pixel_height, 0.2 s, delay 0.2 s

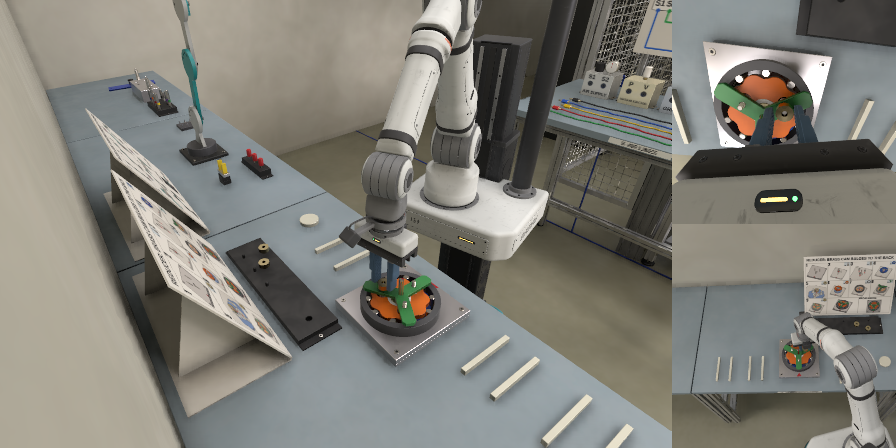R 68 541 594, 0 100 -1, -72 0 69, 27. Camera 619, -3 56 82, 100 4 0

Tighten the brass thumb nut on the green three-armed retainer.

R383278079500504500487
